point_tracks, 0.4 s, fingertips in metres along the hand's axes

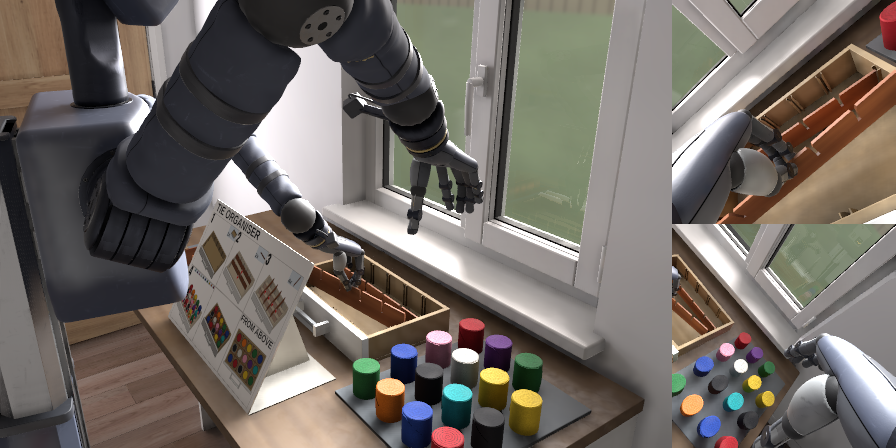R 147 -14 939, 1 93 38, 63 -30 71, 96, tips 15 -12 123, 21 106 124, 4 106 125, -13 107 122, -28 104 102. L 31 138 1421, 7 91 40, -85 27 -46, 0, tips 18 -42 124, 24 -55 126, 6 -53 124, -11 -43 56, -22 -42 51. Camera 753, -2 -93 -38
0: (437.2, 135.4, 0.894)
1: (412.2, 225.4, 0.898)
2: (452.6, 203.0, 0.981)
3 thumb: (0.015, -0.012, 0.123)
4 index: (0.021, 0.106, 0.124)
5 middle: (0.004, 0.106, 0.125)
6 ring: (-0.013, 0.107, 0.122)
7 little: (-0.028, 0.104, 0.102)
10: (345.3, 235.8, 1.373)
11: (344.9, 285.0, 1.417)
12: (352.3, 282.3, 1.426)
13 thumb: (0.018, -0.042, 0.124)
14 index: (0.024, -0.055, 0.126)
15 middle: (0.006, -0.053, 0.124)
16 ring: (-0.011, -0.043, 0.056)
17 little: (-0.022, -0.042, 0.051)

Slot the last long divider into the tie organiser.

0: (437.1, 135.4, 0.894)
1: (412.1, 225.3, 0.898)
2: (452.6, 203.0, 0.981)
10: (345.1, 237.2, 1.374)
11: (344.7, 286.4, 1.417)
12: (352.1, 283.6, 1.427)
13 thumb: (0.020, -0.079, 0.102)
14 index: (0.018, -0.032, 0.115)
15 middle: (0.004, -0.036, 0.114)
17 little: (-0.021, -0.041, 0.051)
